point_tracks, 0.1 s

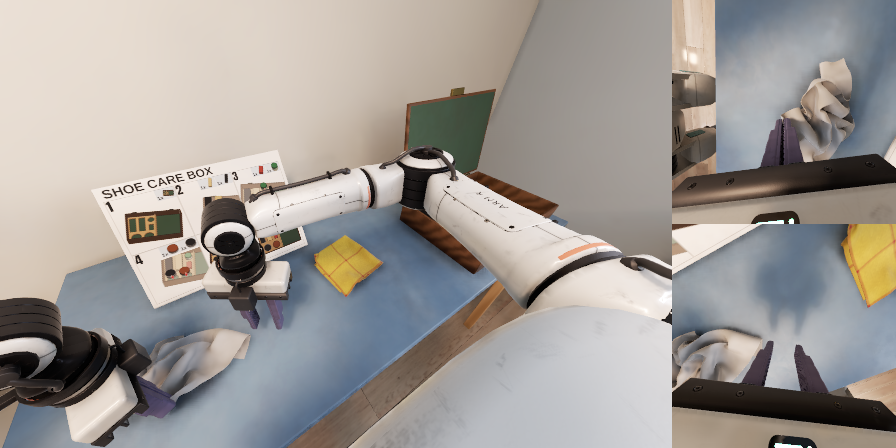R -143 201 465, 0 76 65, 100 1 -1, 39. L -290 302 374, 4 75 66, -77 -40 50, 3. Base. Head -32 40. Camera 518, 0 -77 -64
0: (252.2, 286.4, 0.387)
1: (251.9, 319.8, 0.465)
2: (280.4, 320.2, 0.464)
10: (111.8, 383.7, 0.295)
11: (159.0, 398.4, 0.380)
12: (164.1, 409.2, 0.369)
base: (0.000, 0.000, 0.000)
head: (-0.559, 0.697)

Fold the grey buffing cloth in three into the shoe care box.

0: (246.8, 289.3, 0.384)
1: (247.4, 322.4, 0.462)
2: (276.2, 322.8, 0.461)
10: (94.4, 361.8, 0.296)
11: (156.2, 376.0, 0.386)
12: (160.3, 384.7, 0.375)
head: (-0.556, 0.697)
